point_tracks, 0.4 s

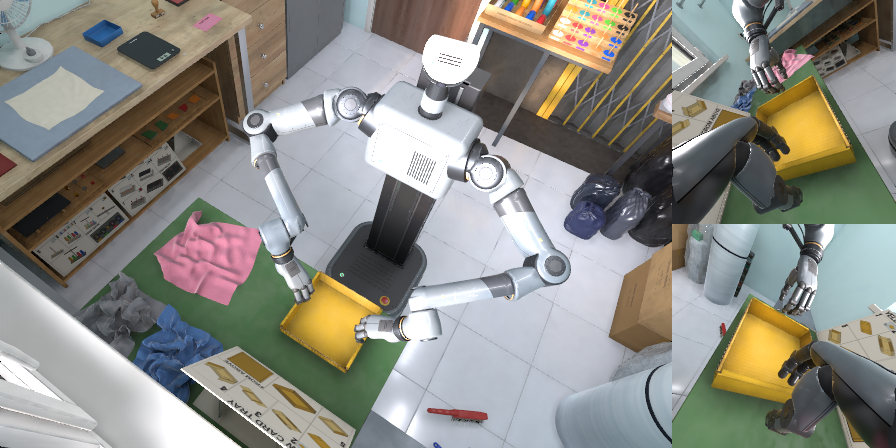R -113 193 1279, -8 53 85, 61 70 -37, 47, tips 17 15 124, 26 78 125, 6 78 124, -15 79 121. L 114 321 1217, -8 53 84, 97 23 -6, 48, tips 17 -14 124, 26 -79 125, 6 -79 125, -15 -79 121. Base. Camera 1274, 8 -53 -84
0: (298.9, 268.7, 1.177)
1: (292.3, 277.4, 1.292)
2: (304.8, 293.7, 1.266)
3: (0.017, 0.015, 0.124)
4: (0.026, 0.078, 0.125)
5: (0.006, 0.078, 0.124)
6: (-0.015, 0.079, 0.121)
10: (380.5, 318.0, 1.116)
11: (384.9, 334.7, 1.215)
12: (362.4, 329.0, 1.219)
13: (0.017, -0.014, 0.124)
14: (0.026, -0.079, 0.125)
15: (0.006, -0.079, 0.125)
16: (-0.015, -0.079, 0.121)
base: (0.000, 0.000, 0.000)

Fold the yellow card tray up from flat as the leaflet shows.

0: (298.8, 267.3, 1.178)
1: (292.6, 276.0, 1.292)
2: (304.2, 292.6, 1.266)
3: (0.017, 0.016, 0.124)
6: (-0.016, 0.079, 0.121)
10: (381.6, 317.7, 1.116)
11: (385.9, 333.9, 1.216)
12: (363.6, 329.3, 1.218)
13: (0.017, -0.015, 0.124)
14: (0.027, -0.078, 0.125)
16: (-0.016, -0.079, 0.121)
